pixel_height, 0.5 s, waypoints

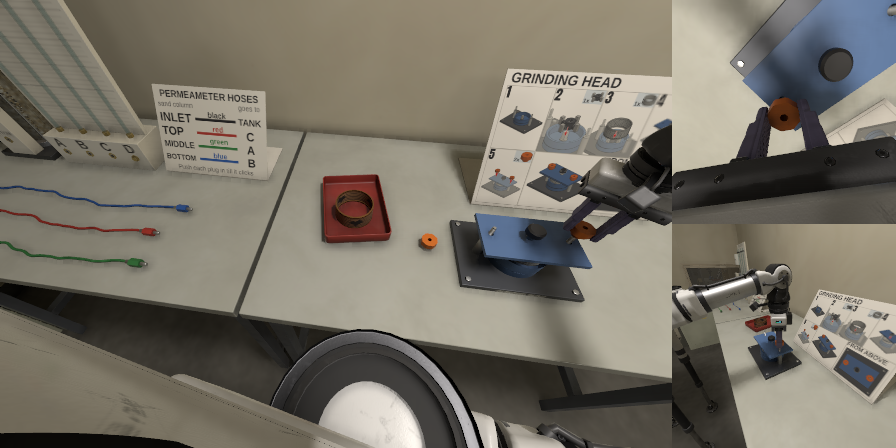R 447 370 281, 0 100 0, -80 0 60, 32. Base. Camera 490, 0 78 62, 100 0 0

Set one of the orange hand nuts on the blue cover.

R580231112500500500468 B500500500
